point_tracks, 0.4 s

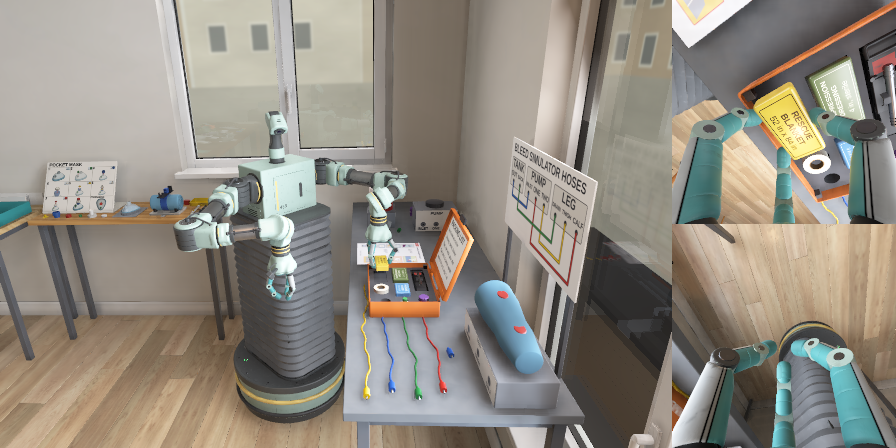R -172 234 1500, 3 93 35, -68 -24 69, 21, tips 0 -18 147, 16 9 147, -16 10 147. L 158 137 1677, 3 93 36, 100 -2 -2, 57, tips 0 40 146, 31 -18 146, -30 -17 146. Base. Camera 828, -3 -93 -35
0: (280.7, 260.6, 1.458)
1: (287.1, 295.3, 1.486)
2: (279.8, 291.1, 1.514)
3: (0.000, -0.018, 0.147)
4: (0.016, 0.009, 0.147)
5: (-0.016, 0.010, 0.147)
10: (377.4, 230.0, 1.634)
11: (387.6, 259.6, 1.676)
12: (366.9, 260.1, 1.678)
13: (0.000, 0.040, 0.146)
14: (0.031, -0.018, 0.146)
15: (-0.030, -0.017, 0.146)
base: (0.000, 0.000, 0.000)

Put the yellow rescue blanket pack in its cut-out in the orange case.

0: (280.8, 260.5, 1.458)
1: (287.2, 295.2, 1.486)
2: (279.8, 291.0, 1.515)
10: (375.4, 237.1, 1.627)
11: (383.8, 266.9, 1.668)
12: (367.1, 267.0, 1.671)
13: (0.000, 0.030, 0.144)
14: (0.029, -0.011, 0.145)
15: (-0.028, -0.012, 0.145)
